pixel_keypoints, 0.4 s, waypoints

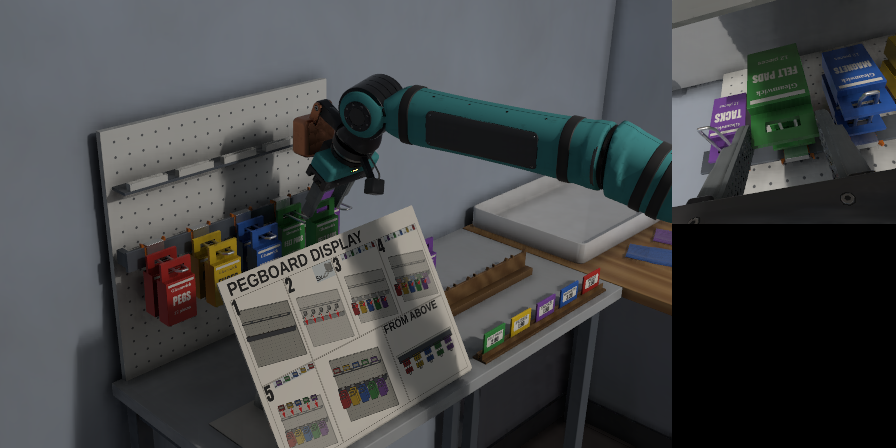R -22 -34 1532, -35 65 67, -71 28 -64, 53. Camera 1672, 0 -92 -40

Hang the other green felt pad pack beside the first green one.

R504417517492482515465497519
